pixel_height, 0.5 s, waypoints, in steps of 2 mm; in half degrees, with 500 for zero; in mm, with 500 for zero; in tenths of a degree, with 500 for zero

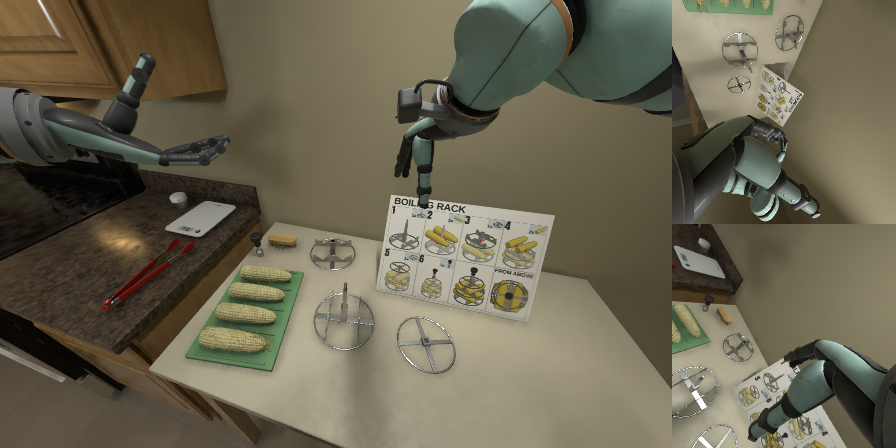R 116 155 312, 0 100 0, -8 0 100, 81, tips 13 -10 103, 18 89 104, 3 89 105. L -178 47 300, 68 -47 56, -52 -85 -8, 81, tips 13 10 103, 18 -89 104, 3 -90 105. Base. Camera 1450, 0 59 81, 100 -1 0

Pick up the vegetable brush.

R410184647 L190207644592557632500t500500500
